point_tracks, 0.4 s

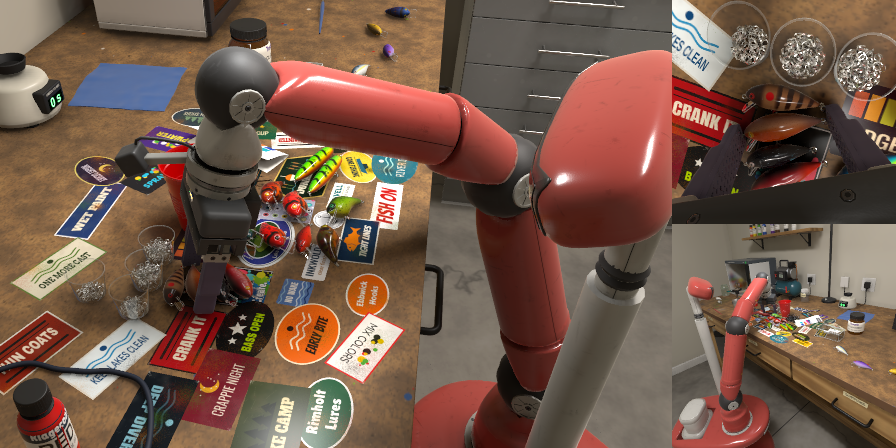R -151 59 703, -27 82 51, -33 -58 75, 71. Camera 1401, 3 -78 -62
0: (216.8, 183.9, 0.642)
1: (204.9, 304.5, 0.669)
2: (190.5, 251.7, 0.736)

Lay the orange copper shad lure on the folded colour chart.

0: (220.1, 157.5, 0.624)
1: (201.5, 280.8, 0.651)
2: (186.9, 230.2, 0.715)
